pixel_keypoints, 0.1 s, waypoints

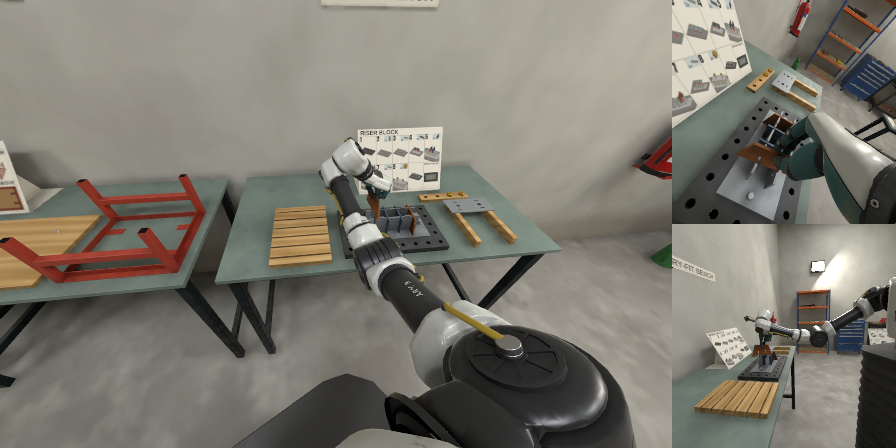R 139 -101 799, 0 57 82, 99 -12 9, 0, tips 15 39 124, 25 53 126, 7 54 125, -10 40 61, -21 39 54. Base. Head -32 42. Camera 636, 1 -73 -69

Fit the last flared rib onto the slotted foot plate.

R544424513536462512541461511t503520492i497490496m499491495r500500500l500501501 B499500500 E505500
